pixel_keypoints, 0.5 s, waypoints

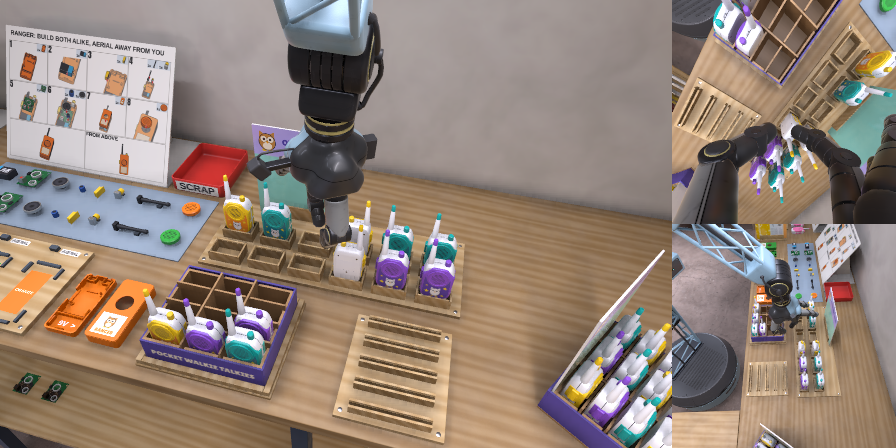R -19 2 692, -6 67 74, -33 -72 62, 18, tips 0 -22 176, 30 125 157, 0 20 177, -30 125 157. Camera 650, 3 -74 -67

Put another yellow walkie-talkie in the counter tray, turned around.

R530394568527491565508481540t500500500i500501500m500500500r500500500
